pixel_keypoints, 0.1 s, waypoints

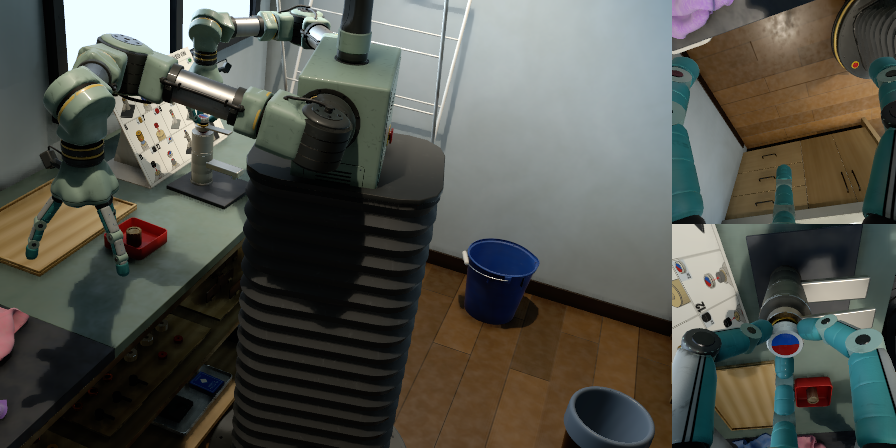R -352 -285 1981, -12 86 50, 47 49 -73, 26, tips 0 -19 145, 19 11 145, -19 11 145. L -383 34 1159, -11 86 50, 15 -48 86, 142, tips 0 82 147, 71 -41 147, -71 -41 147. Base. Camera 1786, 11 -86 -50

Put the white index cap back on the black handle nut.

R369277501365337499369344504t500518491i474486485m526487485 L250428501 B500500500
